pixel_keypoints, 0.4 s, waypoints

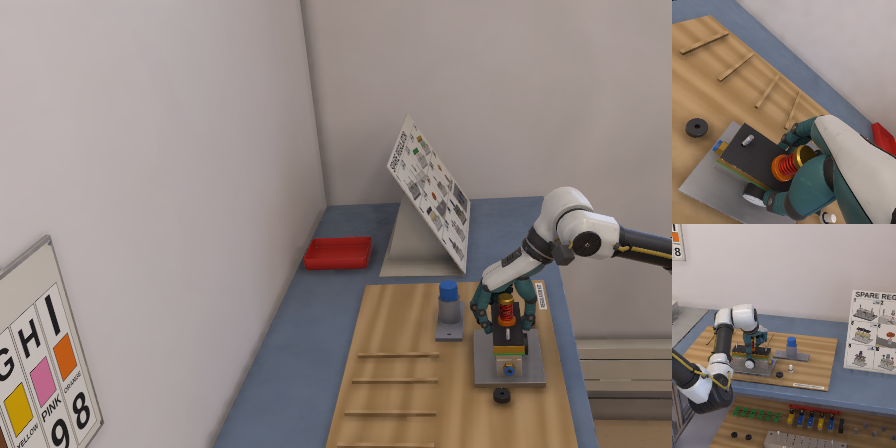R 295 173 1303, 11 92 38, -98 4 19, 48, tips 15 14 125, 24 77 126, 6 77 126, -10 40 66, -22 39 60. Base. Camera 776, -12 -92 -39

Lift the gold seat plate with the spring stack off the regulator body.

R666555500683647502653647499t502533492i499484497m500485496r500500495l501501497 B500500500
